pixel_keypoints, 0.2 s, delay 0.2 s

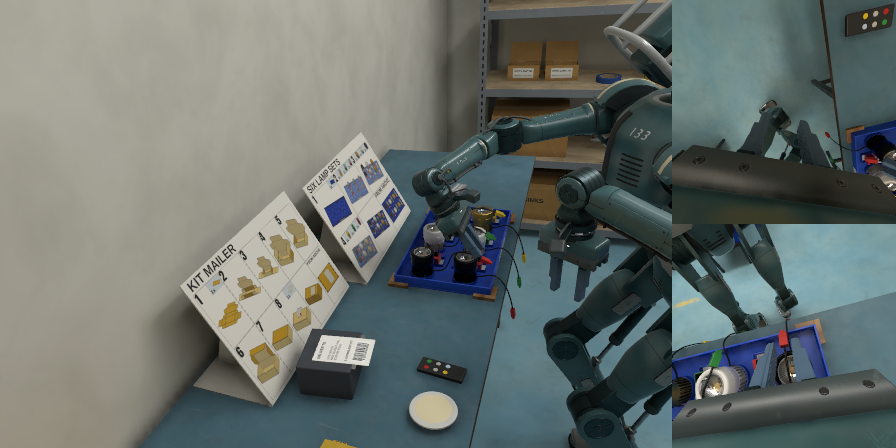R 346 62 1321, 61 78 18, -40 49 -77, 22. L 436 122 1016, 10 88 47, -60 -32 73, 39. Base. Camera 1605, -10 -88 -47

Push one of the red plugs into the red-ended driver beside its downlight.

R614485502 L735512500
